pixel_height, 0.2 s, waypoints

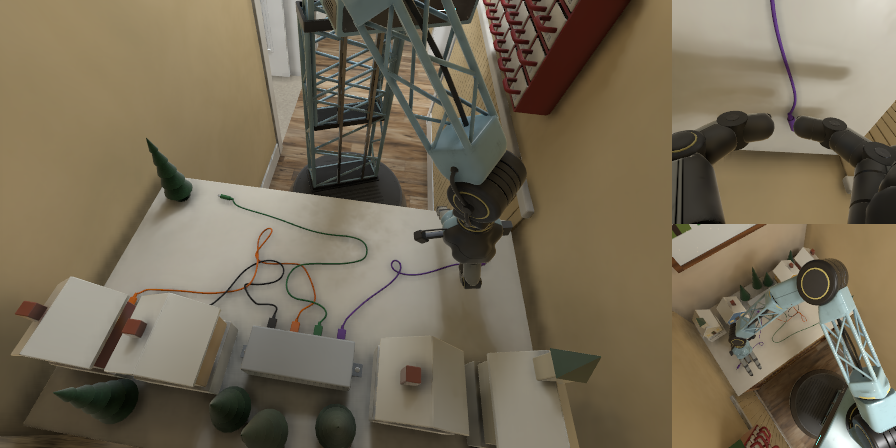R 292 612 308, 24 97 5, 3 -6 100, 17, tips 0 -21 158, 30 124 157, 0 19 160, -30 122 159. Base. Camera 676, 2 84 54, 100 -2 0

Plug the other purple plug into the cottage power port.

R478256054501472497501t500500500i500500500m500500500r500503498
